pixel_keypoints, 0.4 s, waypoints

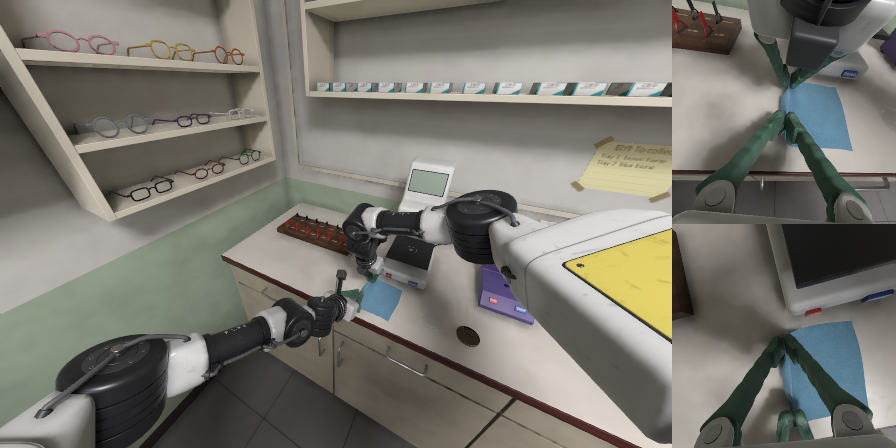R 135 201 844, 23 58 78, 83 29 -47, 1. L 75 245 772, 47 7 88, 83 29 -47, 1. Camera 646, 0 -85 -53

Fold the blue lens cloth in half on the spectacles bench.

R541551452540571461548577454 L516612447535602451526596458
